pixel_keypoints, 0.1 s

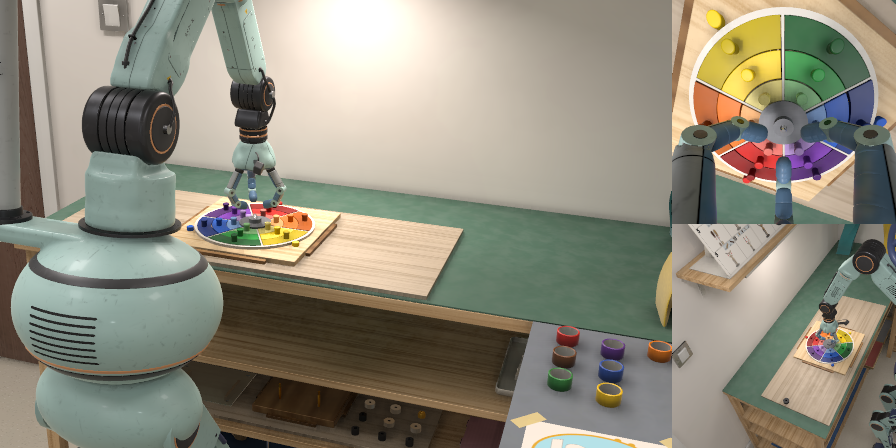R -178 -40 1924, -2 93 37, -95 -13 29, 40, tips 0 -28 132, 24 14 132, -24 14 133. Base. Camera 734, 2 -93 -36

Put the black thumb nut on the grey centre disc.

R417386498429467499407463498t500500500i500500500m500500500
